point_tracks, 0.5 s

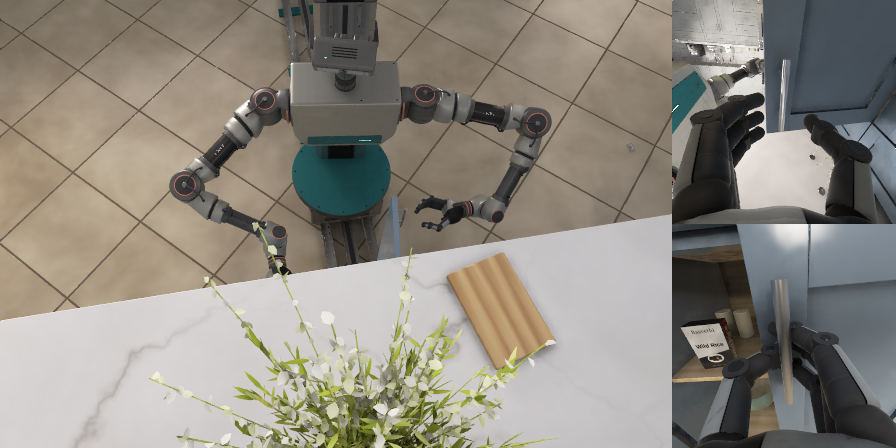R -168 279 1642, 17 90 -40, -99 15 -8, 0, tips 0 0 140, 23 -8 140, 0 9 147, -23 -8 140. L 308 -28 1806, -96 15 -22, 23 89 -40, 46, tips 0 33 145, 23 -30 146, 0 -31 147, -23 -31 147. Base. Camera 1790, 1 -41 -91
0: (278.0, 274.7, 1.691)
1: (285.8, 309.3, 1.643)
2: (279.6, 310.3, 1.642)
3: (0.000, 0.000, 0.140)
4: (0.023, -0.008, 0.140)
5: (0.000, 0.009, 0.147)
6: (-0.023, -0.008, 0.140)
10: (453.1, 210.1, 1.832)
11: (425.0, 223.4, 1.792)
12: (419.4, 206.9, 1.819)
13: (0.000, 0.033, 0.145)
14: (0.023, -0.030, 0.146)
15: (0.000, -0.031, 0.147)
16: (-0.023, -0.031, 0.147)
base: (0.000, 0.000, 0.000)

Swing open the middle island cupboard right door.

0: (273.8, 267.1, 1.701)
1: (283.2, 300.8, 1.655)
2: (277.1, 302.1, 1.653)
3: (0.000, 0.017, 0.127)
4: (0.023, -0.010, 0.139)
5: (0.000, -0.012, 0.138)
6: (-0.023, -0.011, 0.139)
10: (453.1, 210.1, 1.832)
11: (425.0, 223.4, 1.792)
12: (419.3, 206.8, 1.819)
13: (0.000, 0.033, 0.144)
14: (0.023, -0.030, 0.147)
